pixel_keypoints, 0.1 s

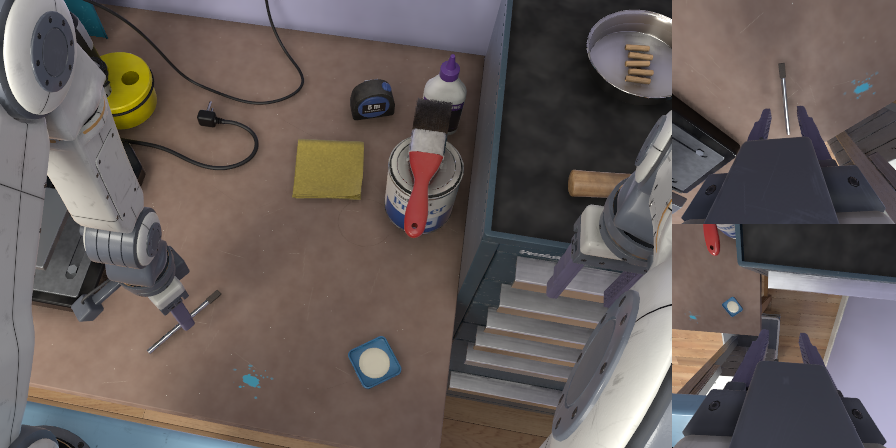R 248 67 657, 2 45 90, 98 16 -10, 45. L -224 121 921, 2 45 89, 69 64 -33, 38. Camera 924, -1 -45 -89

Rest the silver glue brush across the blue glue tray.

R791523500712590500778607500 L320583506353649507331611504
